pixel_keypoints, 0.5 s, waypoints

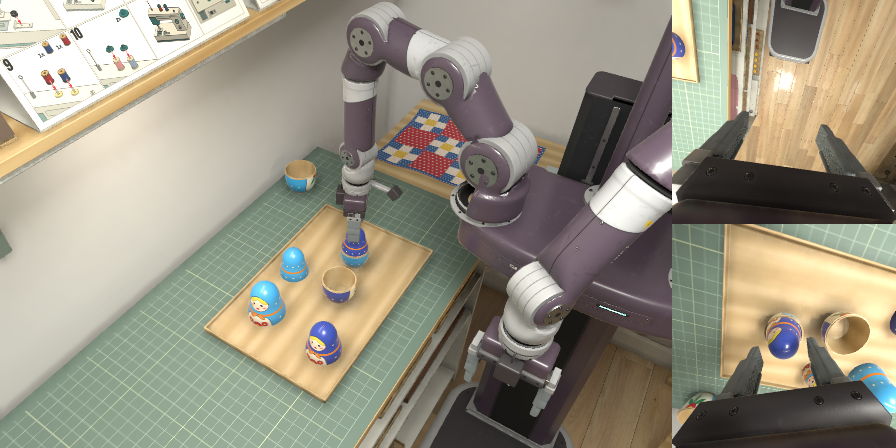R 47 6 1357, 0 72 69, -15 69 -71, 62. L 253 247 858, 0 72 69, 84 38 -39, 94. Base. Camera 1071, 0 -72 -69

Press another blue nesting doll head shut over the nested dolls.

R491443481500484483483520482 L683673500702770500631715500 B500500500
